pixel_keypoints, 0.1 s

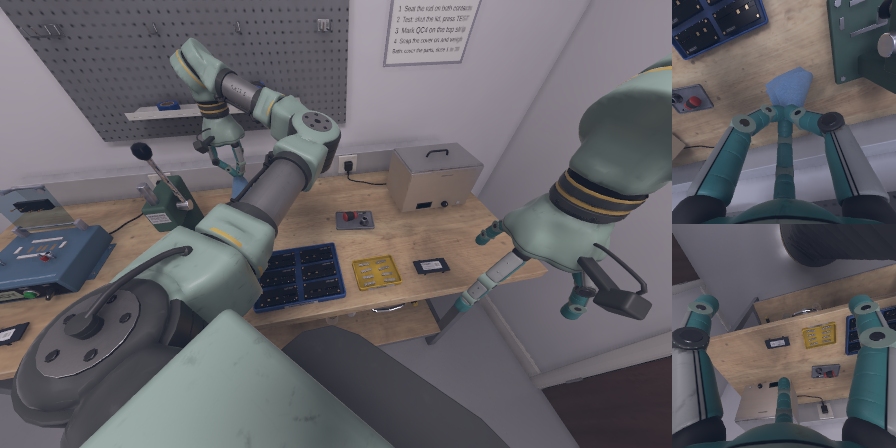R 251 84 336, 0 70 72, -83 -40 39, 142, tips 0 -82 147, 71 41 147, -71 41 147. L -272 -146 618, 0 70 72, -93 26 -25, 0, tips 0 8 147, 5 -3 147, -9 -4 147. Camera 597, 0 -70 -72

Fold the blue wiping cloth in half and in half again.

R722499499732627500610546500 L385355501395423495407418506t500484491i479512485m521511485
